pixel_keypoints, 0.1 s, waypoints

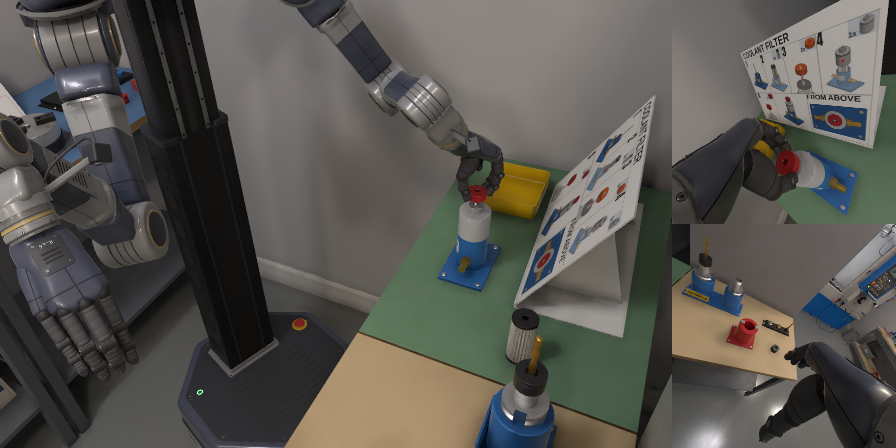R -274 125 688, 7 77 63, 65 44 -62, 96, tips 15 -12 123, 21 106 124, 4 106 125, -13 107 122, -28 104 102. L 265 -62 1084, 7 78 62, -90 32 -30, 30, tips 16 -24 124, 23 -68 125, 6 -70 125, -10 -43 56, -22 -42 51. Base. Camera 838, -7 -78 -63

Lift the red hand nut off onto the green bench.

R234543500251616500291697500 L647365482633454485649445481t499480495i499510497m500511496r500500500l501501501 B500500500
